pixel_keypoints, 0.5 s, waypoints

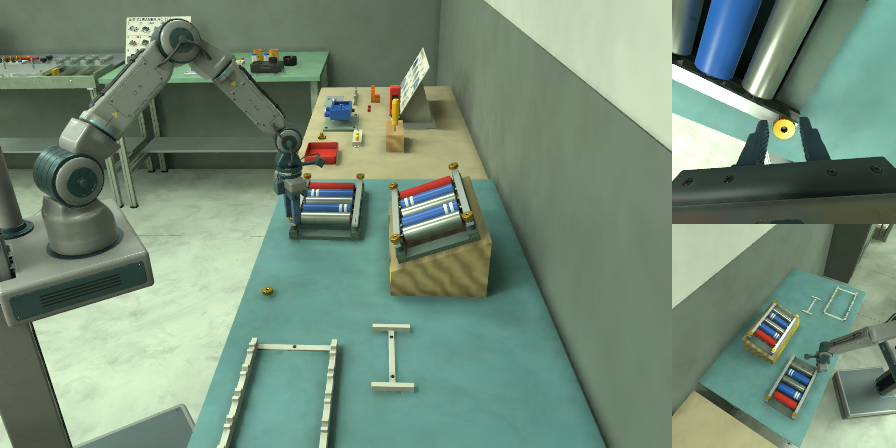R -119 -23 1628, 3 89 45, 47 39 -79, 36. Base. Camera 1637, -3 -89 -46

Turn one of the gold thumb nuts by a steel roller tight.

R453426500446488485466485515 B500500500
